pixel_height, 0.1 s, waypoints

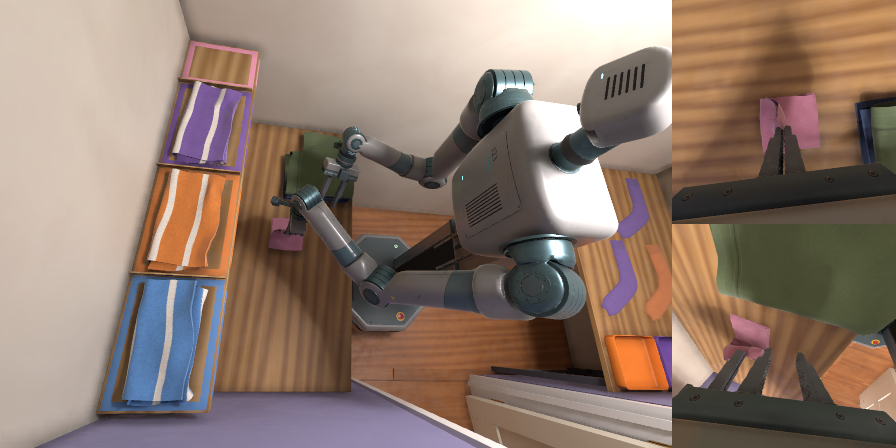R 159 1096 497, -23 80 -56, 96 27 -1, 44. L 26 1126 384, -15 99 -6, 1 6 100, 4. Base. Camera 1202, 16 92 35, 98 -17 0

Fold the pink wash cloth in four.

R326201107500500500500 L289227063496500498501 B500500500
